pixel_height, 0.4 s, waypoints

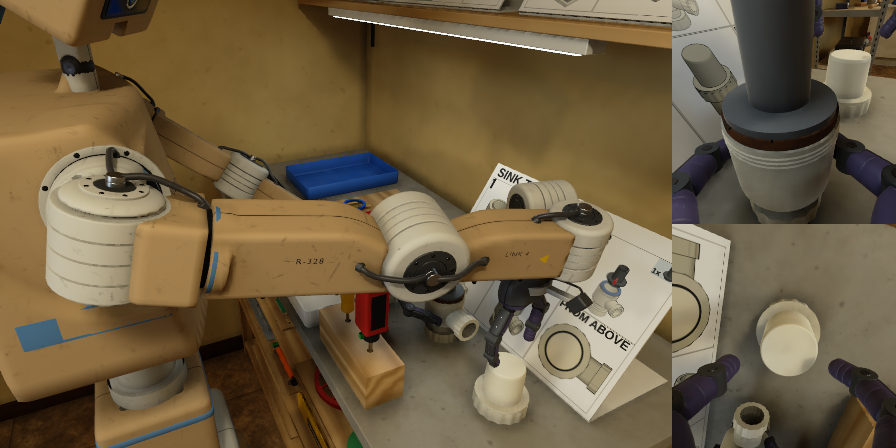R 262 503 549, 1 100 1, -80 1 -60, 71, tips 0 -43 146, 0 44 146. L 199 565 719, 76 26 -60, -62 0 -78, 62, tips 0 39 145, 0 -40 147. Base. Camera 624, -1 47 88, 100 1 0

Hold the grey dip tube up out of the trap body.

R500301169500552501499t500500500i500500500 L444308059500500500485t500469491i500548482 B500500500
